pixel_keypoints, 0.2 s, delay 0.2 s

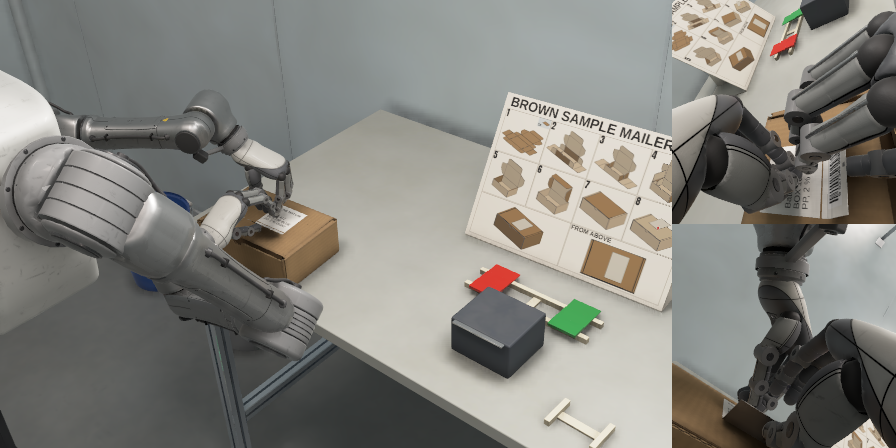R -153 -15 1682, 59 9 80, 32 -94 -12, 24, tips 15 29 134, 25 69 136, 7 69 135, -11 70 131. L -129 -32 1730, 8 82 57, -98 -3 18, 0, tips 19 -53 132, 25 -59 137, 5 -47 131, -11 -55 132. Base. Camera 1846, -8 -82 -57

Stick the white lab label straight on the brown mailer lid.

R379478501t500501500i500500500m499500500r500499500 L427410503430486503440486503t502478487i495522490m500502499r500499500 B500500500
